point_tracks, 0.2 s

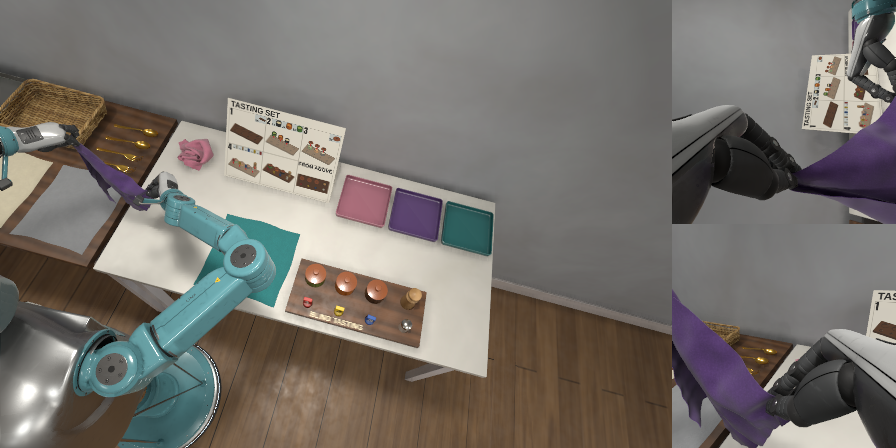R -546 -96 1088, -78 19 59, 11 -89 44, 0, tips 15 41 124, 21 49 125, 3 44 124. L -675 -211 949, -4 -11 99, -89 45 2, 0, tips 12 -46 123, 21 -49 125, 3 -50 125. Base. Camera 2051, 10 -45 -89
0: (170.8, 179.8, 1.018)
1: (148.3, 193.2, 1.084)
2: (150.6, 187.5, 1.093)
3: (0.015, 0.041, 0.124)
4: (0.021, 0.049, 0.125)
5: (0.003, 0.044, 0.124)
10: (36.2, 134.8, 0.830)
11: (68.6, 142.5, 0.950)
12: (75.5, 139.0, 0.949)
13: (0.012, -0.046, 0.123)
14: (0.021, -0.049, 0.125)
15: (0.003, -0.050, 0.125)
base: (0.000, 0.000, 0.000)

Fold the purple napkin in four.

0: (167.9, 178.3, 0.994)
1: (150.0, 193.5, 1.070)
2: (152.4, 187.7, 1.079)
3: (0.018, 0.069, 0.112)
4: (0.019, 0.031, 0.117)
5: (0.005, 0.038, 0.120)
10: (32.7, 132.8, 0.833)
11: (66.7, 145.6, 0.953)
12: (73.1, 141.2, 0.953)
13: (0.018, -0.070, 0.112)
14: (0.019, -0.029, 0.116)
15: (0.005, -0.040, 0.120)
